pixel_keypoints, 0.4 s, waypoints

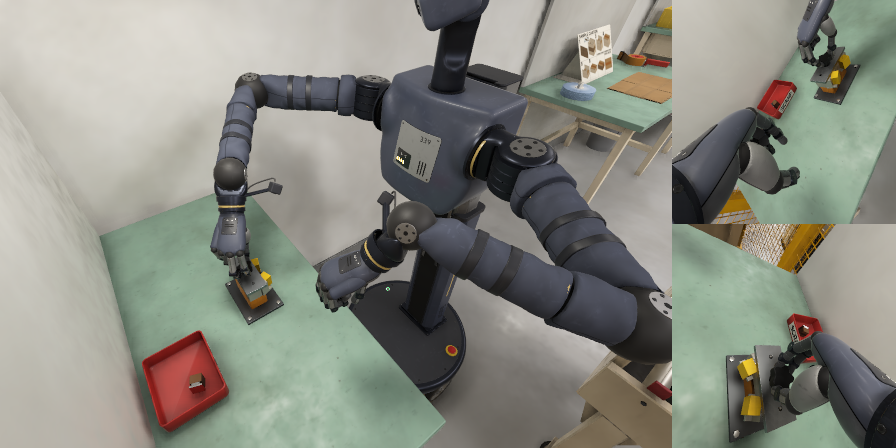R -220 102 809, 2 74 67, -1 67 -74, 20, tips 15 30 123, 25 64 125, 5 65 124, -10 43 56, -22 42 51. L 10 142 636, 1 74 67, 100 -5 3, 22, tips 15 -21 124, 16 -73 125, 7 -43 74, -10 -40 66, -22 -39 59. Base. Camera 737, -1 -74 -68

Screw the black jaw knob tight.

R398508497410556491407568505t506532485i496481493m501487495r500500500l501500500 L504547499514610499495611500t500500500i500499500m500499500r500499499l501500499 B500500500
